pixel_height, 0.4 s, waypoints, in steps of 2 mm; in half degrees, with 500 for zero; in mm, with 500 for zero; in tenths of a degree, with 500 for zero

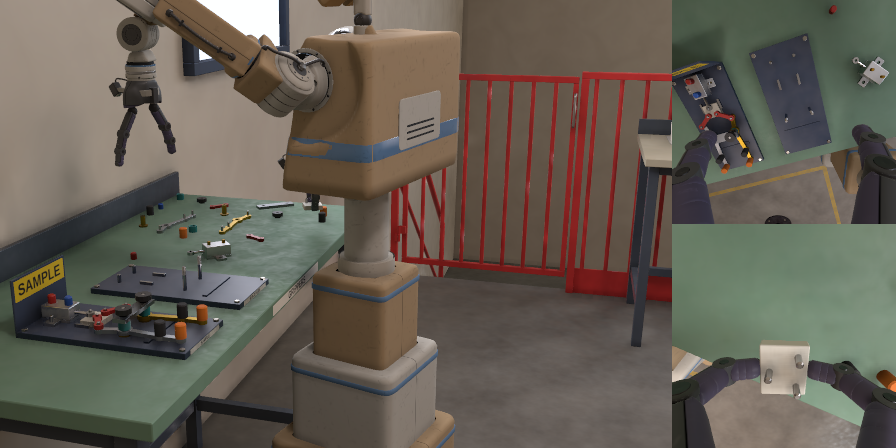R -62 551 2089, 0 100 0, -17 0 99, 36, tips 0 -27 130, 0 26 131. L -383 320 1659, 0 100 0, 52 0 85, 126, tips 0 75 146, 0 -74 147. Base. Camera 1472, 0 27 96, 100 0 0

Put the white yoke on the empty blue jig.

R311208461500501500486t500502499i500497498 L145152576500500500500 B501502515
